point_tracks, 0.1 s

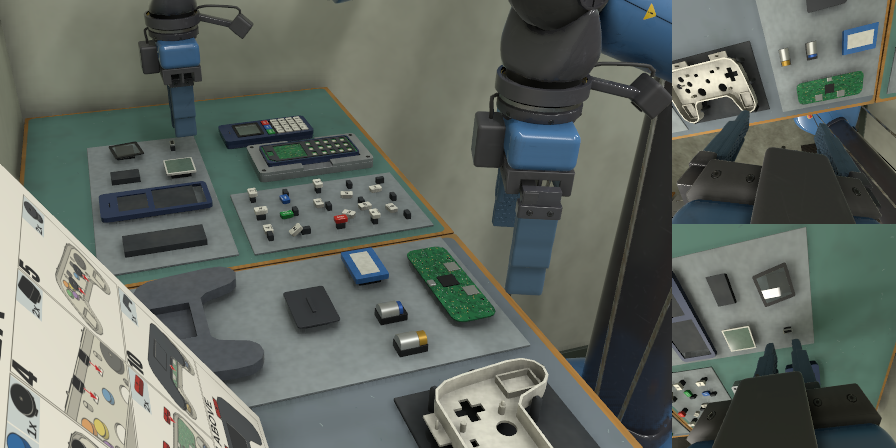R -209 -139 1016, -1 86 52, -31 -49 81, 24. L 154 17 631, -1 86 52, 8 -51 85, 94. Camera 448, 1 -86 -51
0: (173.4, 35.5, 0.954)
1: (185.0, 127.8, 0.998)
2: (180.4, 115.8, 1.034)
10: (536.7, 111.8, 0.569)
11: (507.8, 209.8, 0.680)
12: (524.9, 282.0, 0.583)

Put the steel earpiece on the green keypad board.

0: (161.8, 44.6, 0.964)
1: (173.4, 135.7, 1.008)
2: (169.2, 123.4, 1.044)
10: (536.8, 111.8, 0.569)
11: (507.9, 209.8, 0.680)
12: (525.0, 282.0, 0.583)
